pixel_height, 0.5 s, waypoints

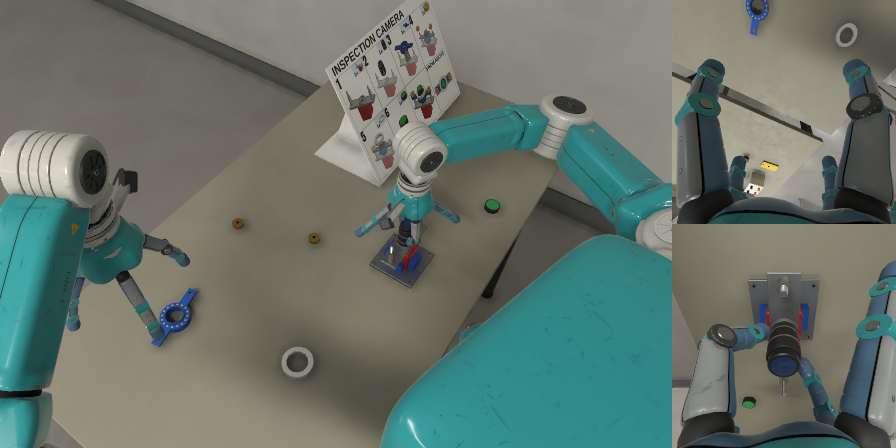R 136 790 613, 1 100 0, -16 0 99, 40, tips 0 -27 123, 94 0 110, 0 26 123, -96 0 108. L -258 555 336, 0 100 0, 78 0 62, 126, tips 0 73 123, 73 0 123, 0 -73 123, -73 0 123. Camera 897, 0 78 62, 100 0 0

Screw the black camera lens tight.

R406229107500429500499t500500500i503500498m500500500r500500500 L129289342
